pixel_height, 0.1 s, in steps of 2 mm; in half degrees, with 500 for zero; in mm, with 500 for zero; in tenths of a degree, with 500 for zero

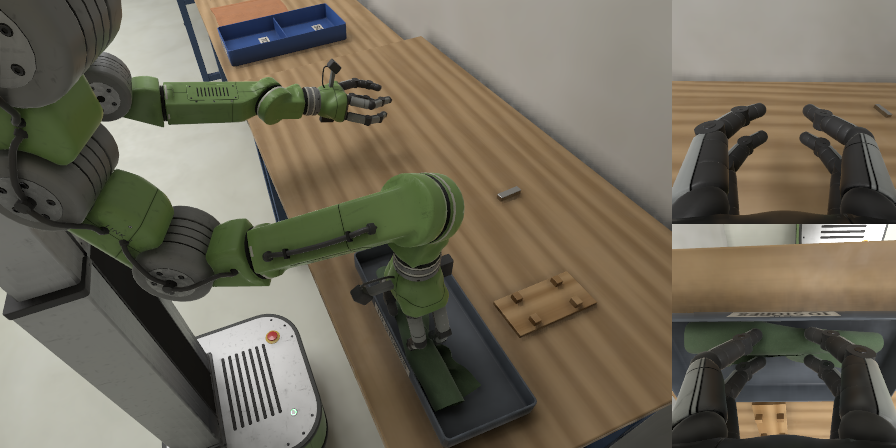R 74 594 339, 3 100 1, -35 0 94, 46, tips 18 -31 147, 18 31 147, -18 32 147, -18 -31 146. L 56 528 867, 91 26 31, 32 0 -95, 40, tips 18 28 147, 18 -28 147, -18 -28 147, -18 28 146. Base. Camera 1498, -6 73 68, 100 8 0

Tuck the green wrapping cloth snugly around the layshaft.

R412318456504501488501i500500500m500499500r500499500 L377100485500500500501t500500500i500500500m500500500r500500500 B500500500
